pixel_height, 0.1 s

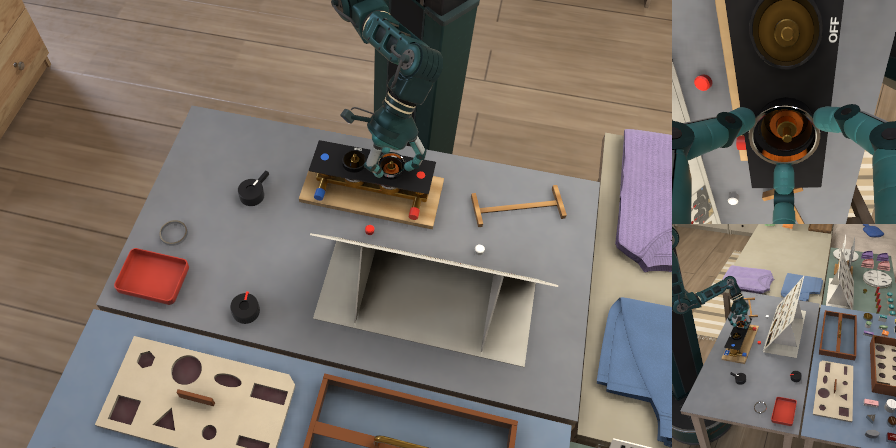R 73 1205 895, 0 100 0, 71 0 70, 55, tips 0 -35 152, 31 18 152, -32 18 152. Base. Camera 1321, -3 85 53, 100 3 0

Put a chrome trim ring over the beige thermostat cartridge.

R390160115500500500485t500506498i492496497m509495498 B500500500
